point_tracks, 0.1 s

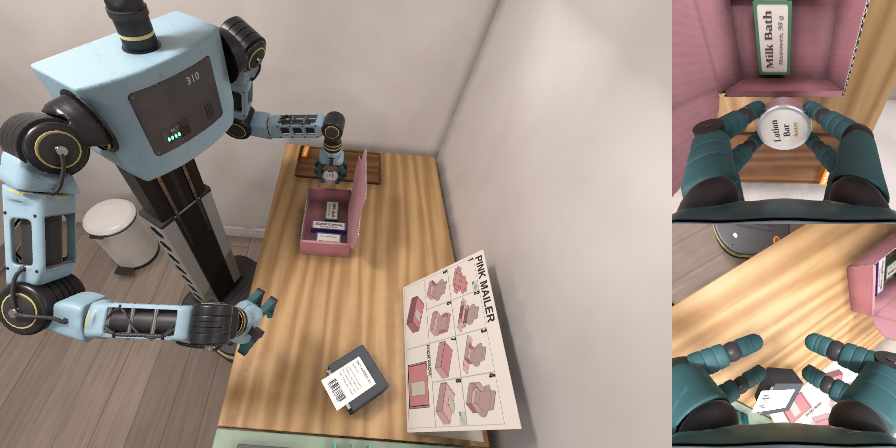R -182 232 776, 16 26 95, 50 -85 15, 36, tips 19 -26 111, 19 26 111, -19 26 110, -19 -26 111. L -20 -172 1179, -6 60 80, -100 -8 -1, 38, tips 19 27 130, 19 -27 131, -19 -28 131, -19 28 131. Base. Camera 950, 6 -61 -79
0: (236.6, 320.9, 0.662)
1: (253.0, 330.0, 0.772)
2: (265.5, 308.9, 0.780)
3: (0.019, -0.026, 0.111)
4: (0.019, 0.026, 0.111)
5: (-0.019, 0.026, 0.110)
6: (-0.019, -0.026, 0.111)
10: (331.1, 150.2, 1.084)
11: (321.6, 175.1, 1.179)
12: (337.3, 176.5, 1.180)
13: (0.019, 0.027, 0.130)
14: (0.019, -0.027, 0.131)
15: (-0.019, -0.028, 0.131)
16: (-0.019, 0.028, 0.131)
base: (0.000, 0.000, 0.000)

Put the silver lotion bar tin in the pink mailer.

3: (0.019, -0.027, 0.110)
4: (0.019, 0.026, 0.110)
5: (-0.019, 0.025, 0.110)
6: (-0.019, -0.027, 0.110)
10: (330.6, 168.1, 1.034)
11: (322.7, 193.1, 1.128)
12: (334.9, 194.1, 1.129)
13: (0.019, 0.013, 0.127)
14: (0.019, -0.004, 0.123)
15: (-0.019, -0.004, 0.123)
16: (-0.019, 0.005, 0.123)
